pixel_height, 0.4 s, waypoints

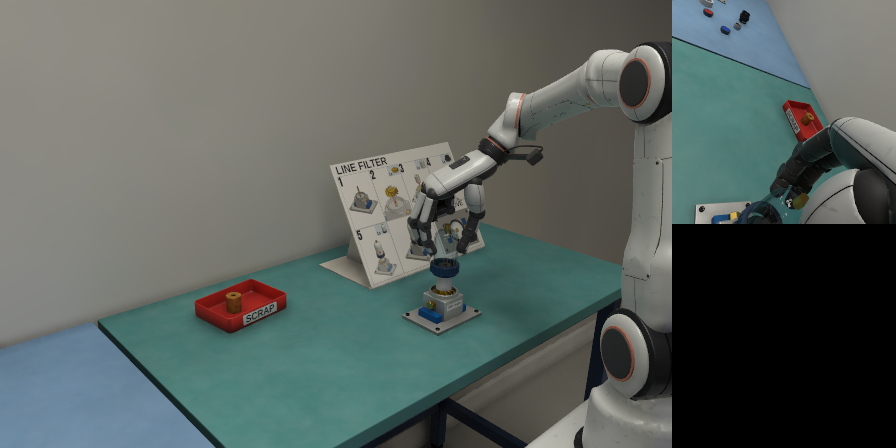R 223 452 1174, -4 100 0, -100 -4 -8, 41, tips 21 35 176, 34 98 178, 9 97 178, -14 60 80, -31 59 73. Base. Camera 614, 0 33 94, 100 0 0

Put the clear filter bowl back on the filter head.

R445259128500500500485t503526493i498487497m500487496r500500500l501500500 B500500500
